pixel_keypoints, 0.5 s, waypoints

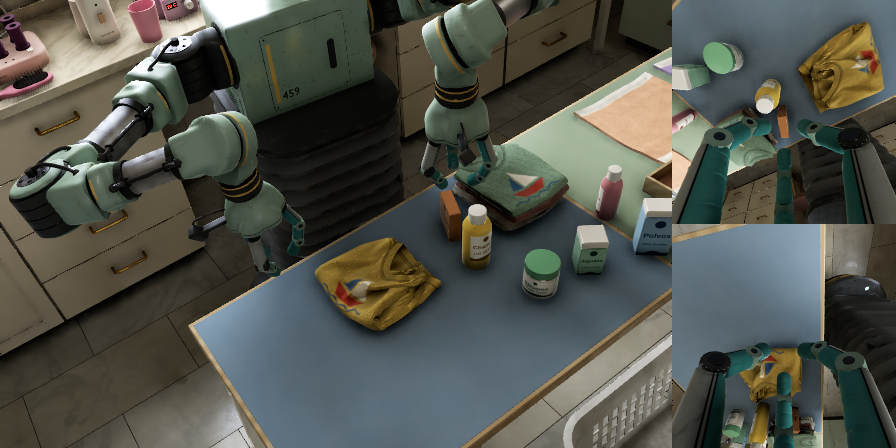R -95 51 1052, 25 68 69, 9 -73 68, 37, tips 0 -26 147, 23 13 146, -23 13 147. L 187 -79 1022, 13 66 74, -84 47 -27, 35, tips 0 26 147, 22 -12 146, -22 -12 146. Base. Camera 1704, -12 -71 -70

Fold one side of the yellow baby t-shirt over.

R446464561463559556483520547t500500500i500500500m499500500 L539490488529574496564552489t500500500i500500500m500500500
